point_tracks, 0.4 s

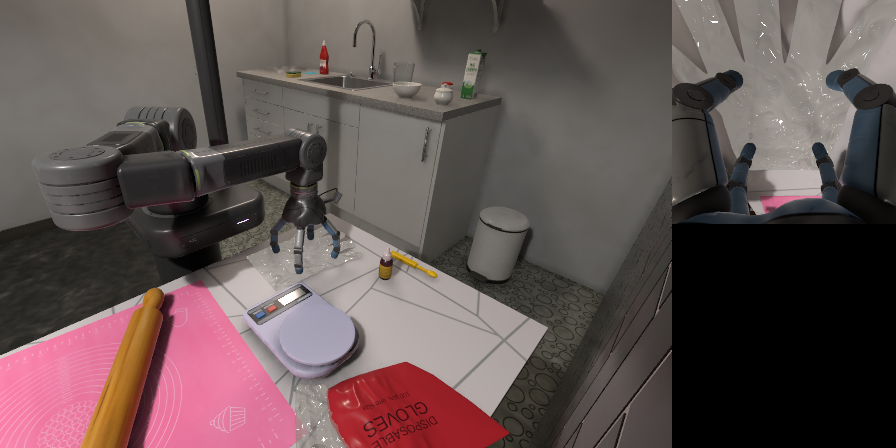R -73 64 813, -3 86 50, -12 50 -86, 122, tips 0 -69 147, 69 1 146, 0 70 147, -70 1 147. Camera 482, 2 -86 -51
0: (303.4, 205.0, 0.753)
1: (309.8, 233.9, 0.875)
2: (298.3, 267.5, 0.752)
3: (0.000, -0.069, 0.147)
4: (0.069, 0.001, 0.146)
5: (0.000, 0.070, 0.147)
6: (-0.070, 0.001, 0.147)

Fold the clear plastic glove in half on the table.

0: (309.0, 202.7, 0.767)
1: (318.8, 232.0, 0.887)
2: (299.1, 263.3, 0.769)
4: (0.069, 0.000, 0.147)
5: (0.000, 0.069, 0.147)
6: (-0.067, -0.001, 0.147)
